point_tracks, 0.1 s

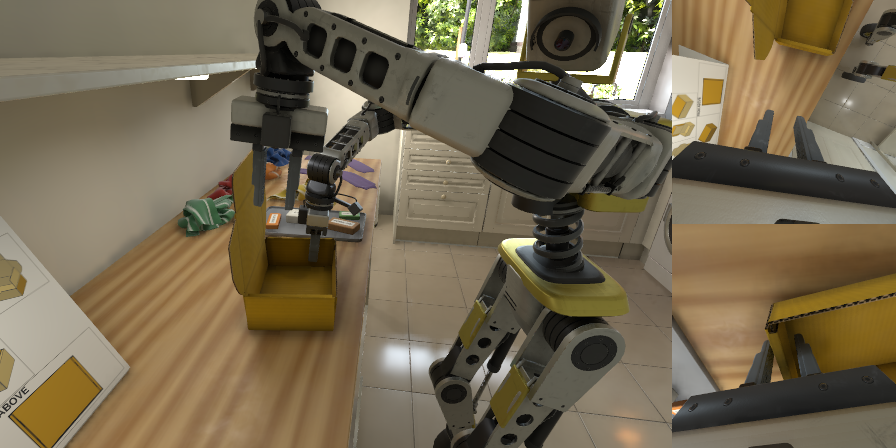R -54 69 961, -13 91 39, 1 40 -92, 30. L -81 -35 527, -14 91 40, 99 13 5, 30. Base. Camera 487, 2 -92 -40
0: (318.2, 205.3, 0.914)
1: (313.0, 246.9, 0.984)
2: (312.1, 256.6, 0.938)
10: (281.3, 103.1, 0.480)
11: (292.4, 199.0, 0.529)
12: (254.8, 194.1, 0.526)
base: (0.000, 0.000, 0.000)

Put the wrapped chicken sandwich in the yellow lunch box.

0: (318.6, 198.7, 0.908)
1: (313.3, 241.0, 0.978)
2: (312.4, 250.4, 0.933)
10: (281.3, 103.2, 0.480)
11: (292.4, 199.1, 0.529)
12: (254.8, 194.2, 0.526)
